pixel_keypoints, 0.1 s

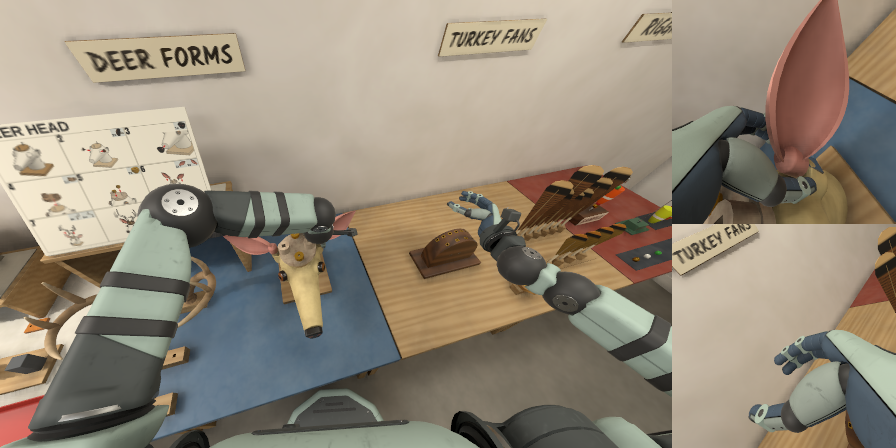R 306 -57 557, -61 -49 62, 79 -38 48, 46, tips 13 10 105, 20 69 106, 5 68 106, -8 34 56. L -47 45 707, 5 62 78, 28 74 -61, 40, tips 13 -13 105, 20 -65 105, 6 -67 105, -8 -35 50. Base. Head -3 48. Camera 749, 0 -66 -75

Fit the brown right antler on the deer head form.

R674500501613472497629457504t500500500i500500500m500500500r500500500 L480482501487533497482507505t500503500i500497500m500498500r500501504 B500500500
